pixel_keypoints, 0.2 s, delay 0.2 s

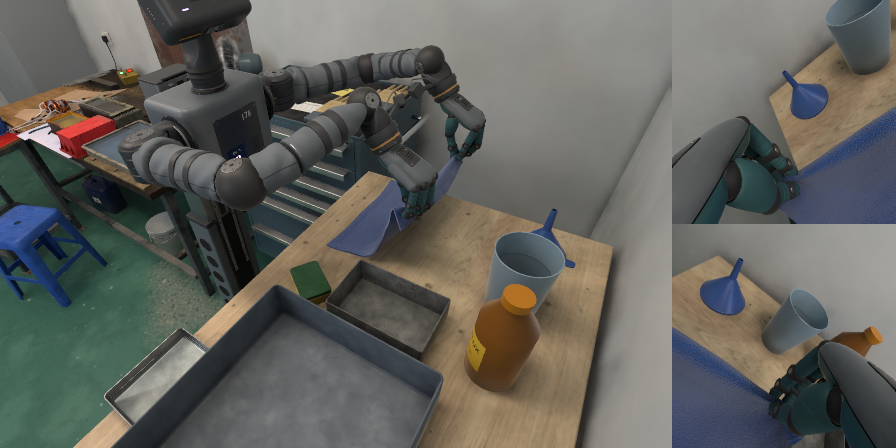R 156 -35 737, 6 75 66, 81 34 -47, 0, tips 16 38 125, 23 53 126, 4 52 126, -12 47 122, -28 49 109. L 294 -166 875, 6 75 65, -82 -34 47, 2, tips 14 -34 125, 21 -50 125, 3 -51 125, -12 -47 122, -27 -48 109. Camera 628, -6 -75 -65

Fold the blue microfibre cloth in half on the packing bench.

R568426556t501520492i498488496m500494497r500500500l501500500 L616352548606418542612420546t502477492i499510496m501505498r500500500l500500500
